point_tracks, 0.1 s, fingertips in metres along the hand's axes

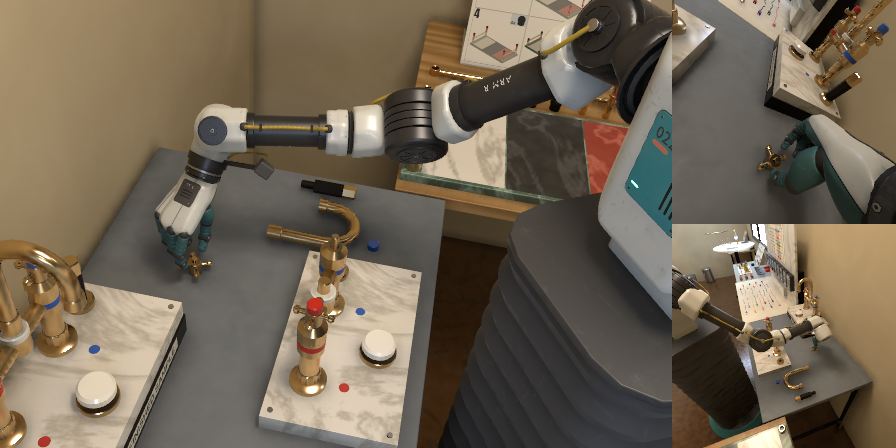R -242 51 1221, -8 72 68, -50 57 -66, 20, tips 15 23 125, 16 72 125, 7 44 74, -10 40 66, -22 40 59. Base. Camera 938, 8 -72 -69
0: (187.6, 199.9, 1.138)
1: (199.4, 245.9, 1.234)
2: (184.4, 260.0, 1.207)
3 thumb: (0.015, 0.023, 0.125)
4 index: (0.016, 0.072, 0.125)
5 middle: (0.007, 0.044, 0.074)
6 ring: (-0.010, 0.040, 0.066)
7 little: (-0.022, 0.040, 0.059)
base: (0.000, 0.000, 0.000)

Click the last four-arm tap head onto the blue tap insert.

0: (188.4, 206.9, 1.148)
1: (199.9, 251.9, 1.244)
2: (185.2, 265.9, 1.218)
3 thumb: (0.015, 0.022, 0.125)
4 index: (0.015, 0.072, 0.125)
